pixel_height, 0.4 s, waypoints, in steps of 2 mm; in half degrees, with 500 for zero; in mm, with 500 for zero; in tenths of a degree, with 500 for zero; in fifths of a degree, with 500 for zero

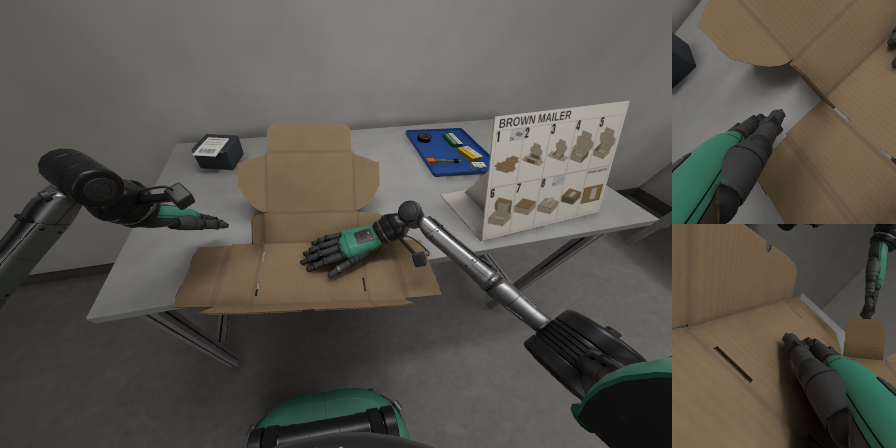R 26 515 302, -31 95 -5, -92 -31 -24, 30, tips 56 104 74, 27 144 97, 4 154 101, -18 145 98, -40 123 85. L -279 390 252, 0 94 -34, -8 -34 -94, 29, tips 55 -104 74, 27 -143 97, 4 -153 102, -17 -145 98, -40 -122 85. Base. Head -8 40. Camera 1272, 1 75 66, 100 -2 0

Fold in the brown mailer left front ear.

R342269374500501489485t499500500i499492508m496474520r501498502l500499500 L203265422500499500500t500500500i500500500r500499499l500500500 B500500500
